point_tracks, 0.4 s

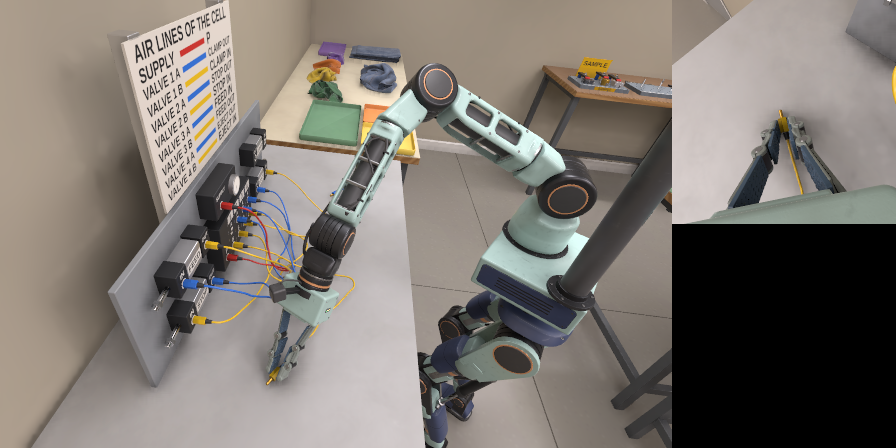R -111 277 712, -37 91 17, -82 -41 40, 16. Base. Camera 692, 8 -78 -62
0: (300.3, 311.2, 0.691)
1: (285.3, 369.7, 0.704)
2: (271.6, 359.4, 0.719)
base: (0.000, 0.000, 0.000)

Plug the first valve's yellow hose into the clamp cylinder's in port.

0: (299.4, 311.7, 0.693)
1: (281.4, 367.6, 0.710)
2: (273.7, 361.8, 0.718)
